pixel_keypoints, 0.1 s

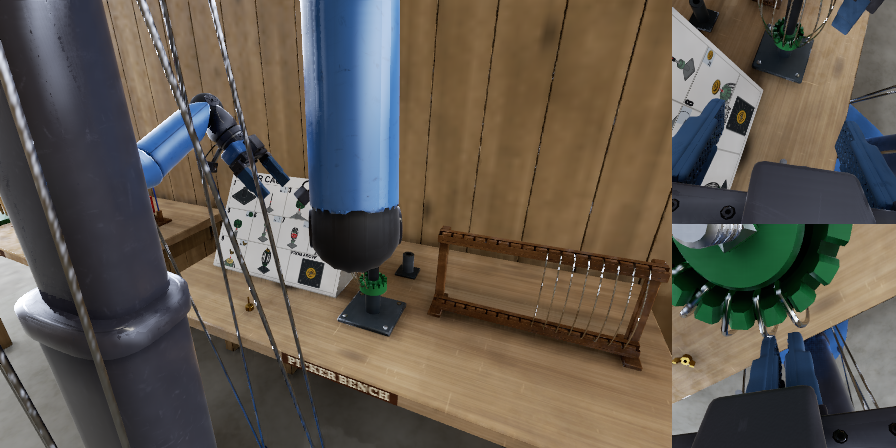R 17 47 759, 3 91 41, 69 28 -67, 9. L -144 -87 848, 66 75 9, -32 38 -87, 94. Base. Camera 1309, -3 -92 -40

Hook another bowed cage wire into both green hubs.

R503447483499527486509536479 L402382500
